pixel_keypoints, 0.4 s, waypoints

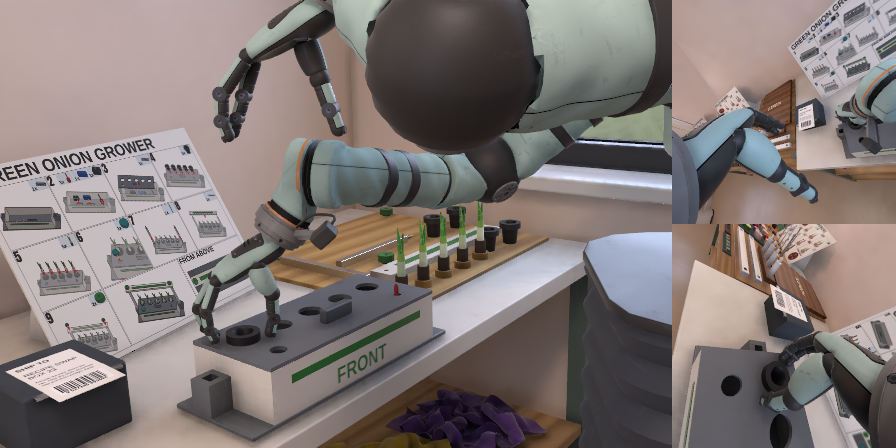R -108 123 897, 5 97 25, -99 7 -8, 51, tips 12 8 104, 20 71 105, 5 71 104. L -48 -88 708, 5 97 25, 99 -1 -16, 81, tips 13 10 103, 18 -89 104, 3 -90 105. Base. Camera 421, -5 -97 -25

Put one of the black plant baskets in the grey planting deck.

R398505501440650501371659501t501497500i500505500m500505501 L437151500500352500393356500 B500500500
